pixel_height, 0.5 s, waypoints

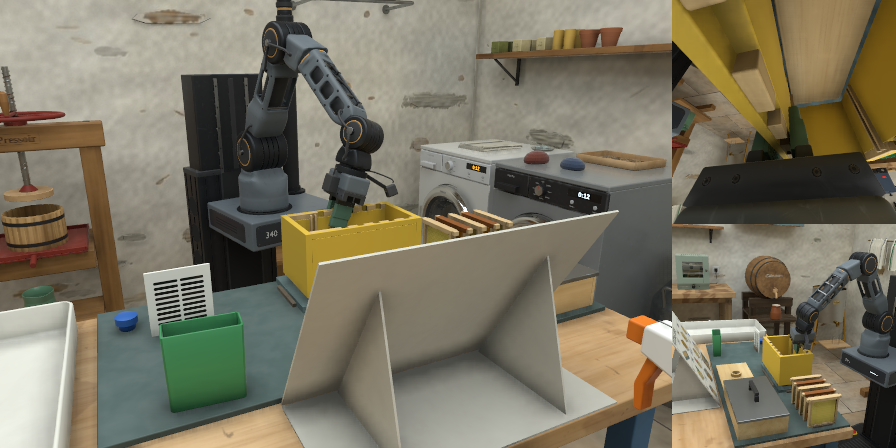R -4 304 1028, -30 94 -13, 42 1 -91, 15. Base. Camera 441, 0 29 96, 100 1 0

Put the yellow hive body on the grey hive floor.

R335223132498500499485 B500500500
